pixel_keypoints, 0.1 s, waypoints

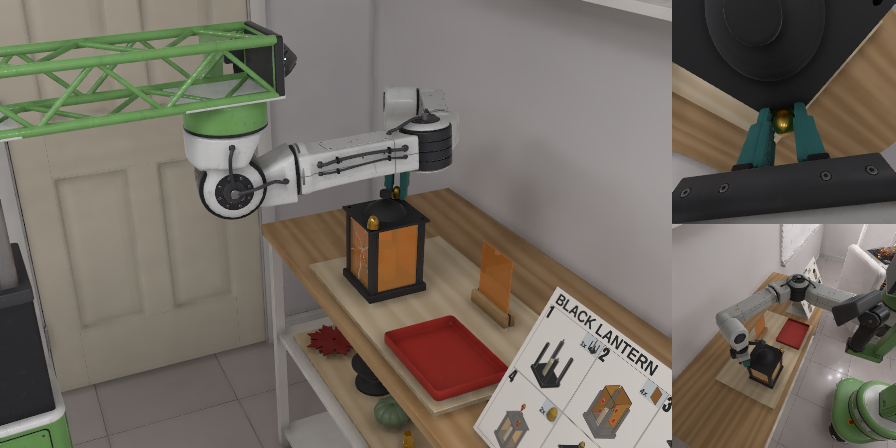R 145 -75 1827, 1 90 44, -94 -15 32, 24. Base. Camera 949, -1 -90 -44

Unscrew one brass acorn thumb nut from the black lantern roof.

R561381500563452502555451498 B500501500
